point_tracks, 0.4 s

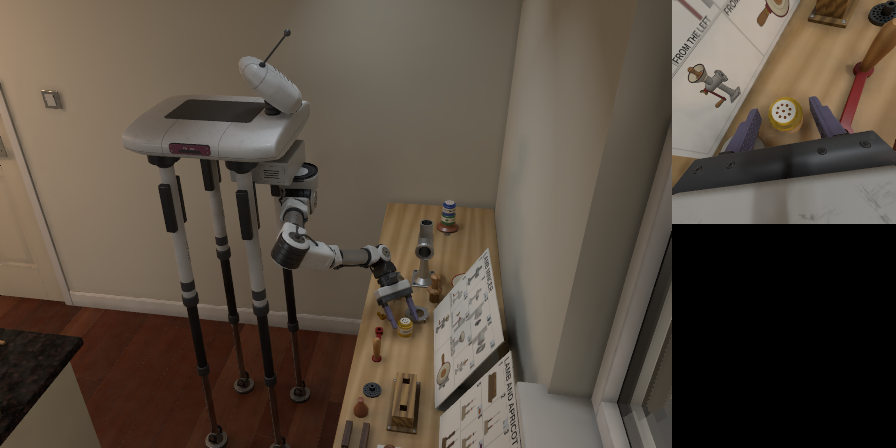R 218 307 1798, 35 90 -24, -90 25 -37, 68. Base. Camera 1235, -3 -86 -51
0: (389.5, 284.7, 1.827)
1: (415.5, 315.6, 1.814)
2: (391.9, 324.4, 1.782)
base: (0.000, 0.000, 0.000)

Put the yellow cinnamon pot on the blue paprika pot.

0: (390.4, 290.9, 1.830)
1: (416.4, 321.7, 1.818)
2: (392.8, 330.6, 1.786)
